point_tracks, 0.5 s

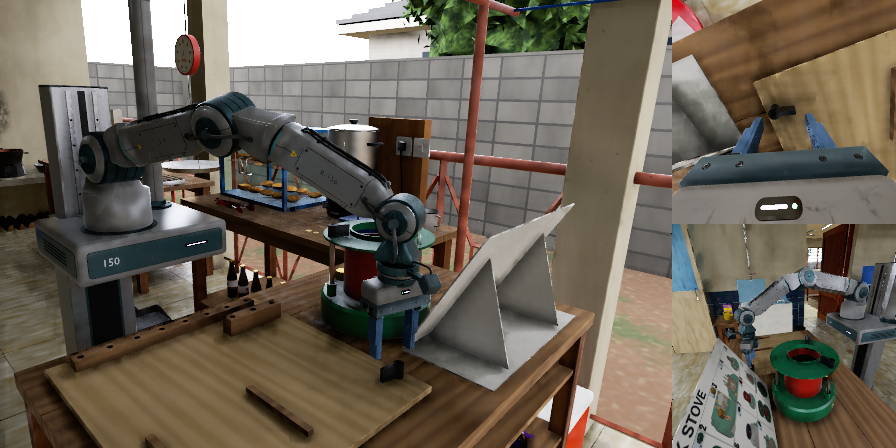R 96 206 799, -3 97 25, -85 11 -51, 60. Camera 1279, 2 -97 -26
0: (395.7, 278.3, 0.768)
1: (409.7, 338.8, 0.819)
2: (372.4, 350.3, 0.778)

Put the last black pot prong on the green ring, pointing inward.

0: (395.8, 291.7, 0.775)
1: (409.7, 350.9, 0.826)
2: (372.8, 362.9, 0.785)
